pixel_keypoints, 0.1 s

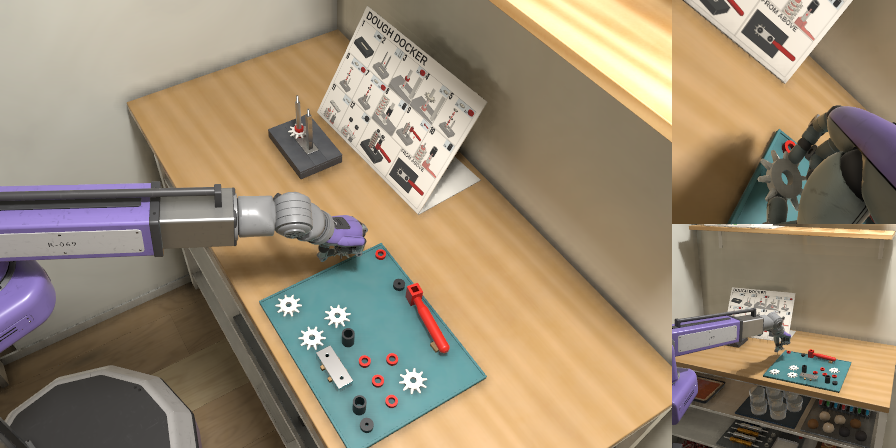R 12 57 1381, 0 63 77, 86 -39 32, 16, tips 17 23 104, 17 73 105, 7 34 78, -8 30 71, -17 31 63. Base. Camera 1172, 0 -63 -78

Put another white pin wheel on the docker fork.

R499460509493521509506512507t500503500i501497500m500500500r500500499l501500500
